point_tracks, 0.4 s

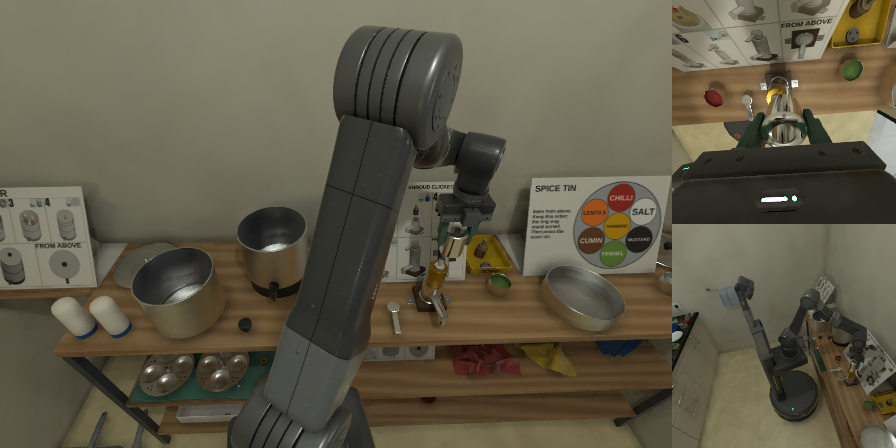R 283 36 746, 0 76 65, 100 -2 2, 54. Base. Camera 1531, 0 -76 -65
0: (466.5, 197.5, 0.668)
1: (437.6, 238.5, 0.745)
2: (468.1, 237.8, 0.747)
base: (0.000, 0.000, 0.000)

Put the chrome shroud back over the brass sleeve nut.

0: (456.9, 206.4, 0.682)
1: (431.4, 245.7, 0.759)
2: (457.3, 245.1, 0.761)
